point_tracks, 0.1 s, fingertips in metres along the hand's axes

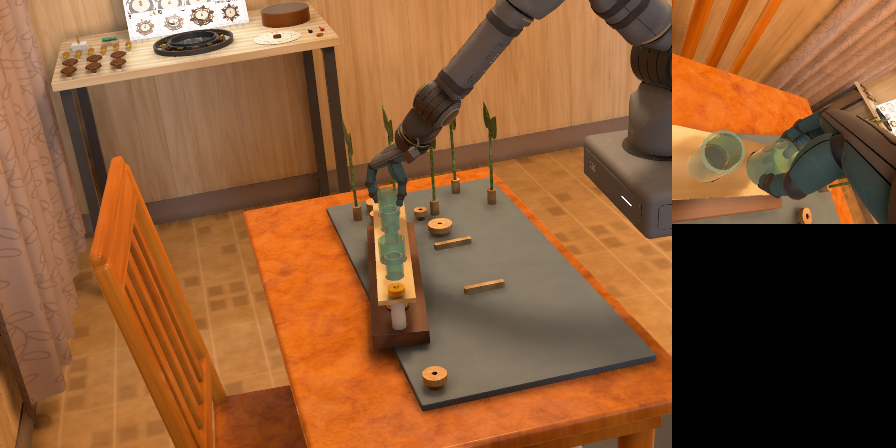R 95 -46 1723, 11 89 44, -82 -17 55, 32, tips 13 17 105, 18 62 105, 3 61 105. Base. Camera 845, -11 -89 -43
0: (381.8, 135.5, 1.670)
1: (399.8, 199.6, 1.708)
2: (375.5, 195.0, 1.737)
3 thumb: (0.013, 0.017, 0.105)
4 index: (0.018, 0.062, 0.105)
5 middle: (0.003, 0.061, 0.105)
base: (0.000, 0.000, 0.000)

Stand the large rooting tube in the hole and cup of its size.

0: (381.5, 135.5, 1.670)
1: (396.5, 198.9, 1.713)
2: (379.2, 195.8, 1.733)
3 thumb: (0.013, 0.030, 0.102)
4 index: (0.017, 0.055, 0.104)
5 middle: (0.003, 0.056, 0.104)
